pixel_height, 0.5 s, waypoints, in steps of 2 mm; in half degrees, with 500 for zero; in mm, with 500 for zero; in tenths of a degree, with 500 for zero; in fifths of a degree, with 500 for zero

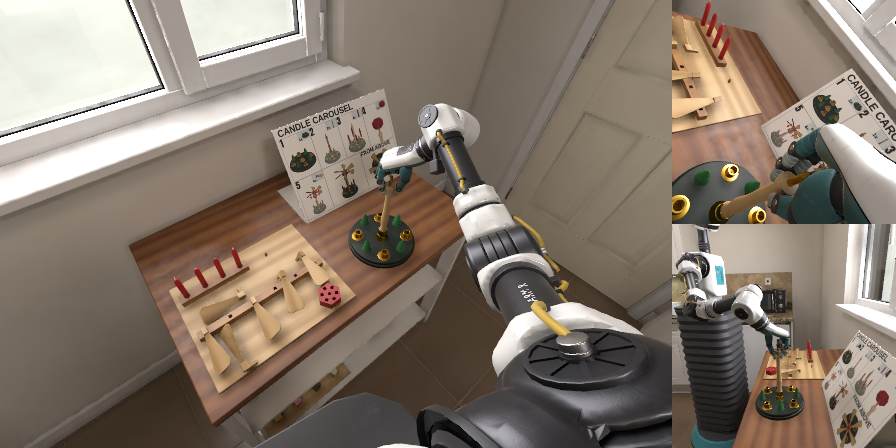R 138 568 614, -4 100 3, -94 -4 33, 7, tips 15 35 125, 23 59 125, 6 55 125, -10 43 56, -22 42 51. Base. Head -28 49. Camera 1560, 0 75 66, 100 0 0

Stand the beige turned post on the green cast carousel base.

R390189495500593500493t499515495i499492497m500491495r500500500l501499500 B500500500
